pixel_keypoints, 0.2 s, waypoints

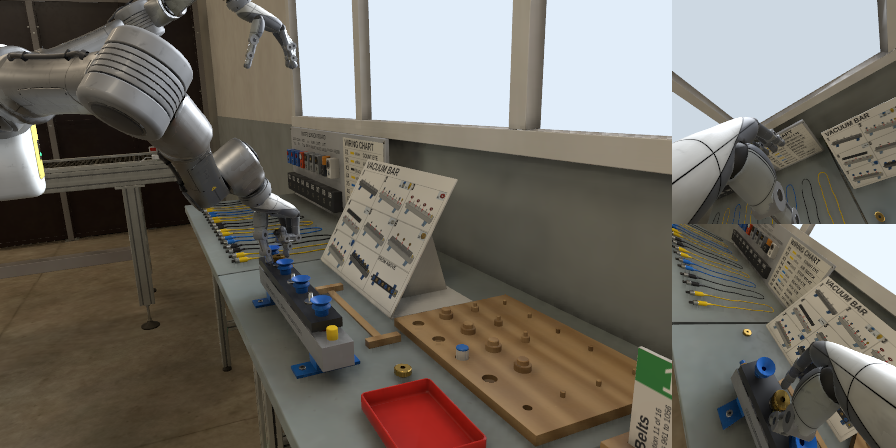R -123 64 1067, 4 97 24, 60 -22 77, 21, tips 14 25 134, 16 77 135, 7 46 79, -11 44 70. L -163 -406 1277, 4 97 24, -84 17 -51, 104, tips 9 10 133, 25 -112 135, 6 -113 135, -11 -113 131. Camera 415, -5 -97 -24

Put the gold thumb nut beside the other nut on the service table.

R437460501430546504450541497t500500500i500499500m500500501r500500500 L431183500
